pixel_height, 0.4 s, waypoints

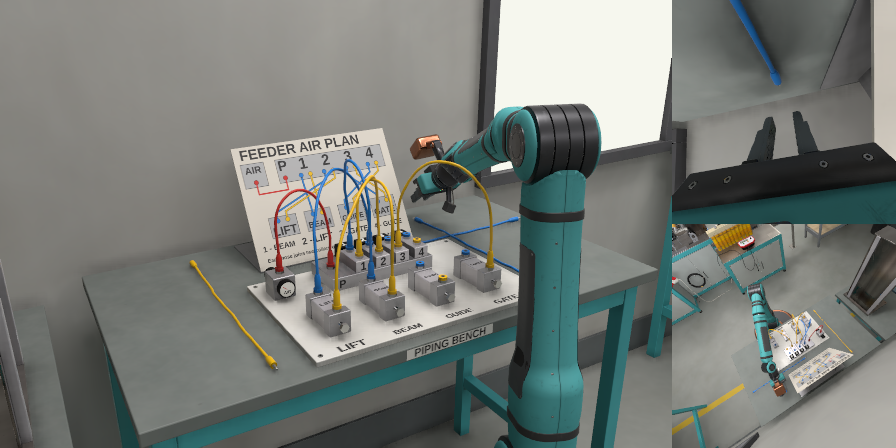R 214 545 1666, -36 61 70, -89 0 -46, 26. Camera 623, -1 35 94, 100 3 0

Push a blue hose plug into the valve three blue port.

R419217015500498500500
